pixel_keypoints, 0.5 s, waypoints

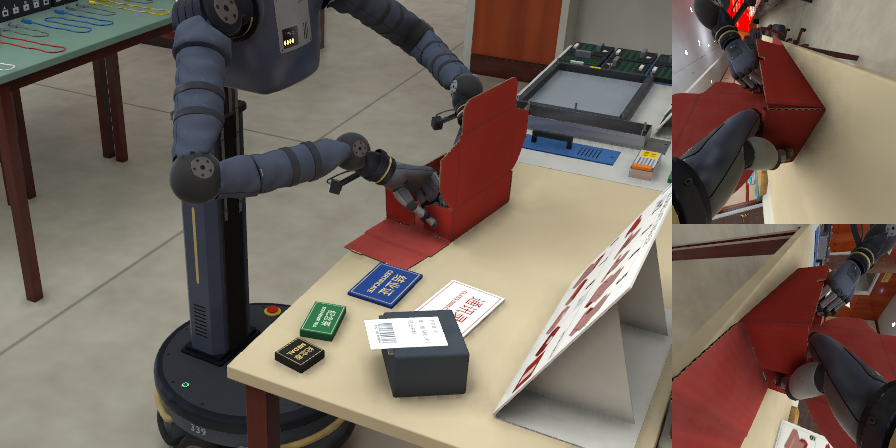R 195 -9 1742, 59 80 -9, 58 -34 74, 0, tips 16 38 124, 21 51 126, 8 49 123, -12 48 120, -28 49 109. L 322 -97 1910, 50 86 -5, 59 -30 75, 8, tips 16 -44 124, 21 -66 124, 4 -68 124, -13 -68 121, -27 -68 109. Base. Camera 1624, 1 -89 -46

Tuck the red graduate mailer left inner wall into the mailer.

R561421501594495501599490501t502535481i498479491m498491494r500499500l500500500 L610374508648434499644437502t500492497i500500500m499500500r500501500l500501500 B500500500
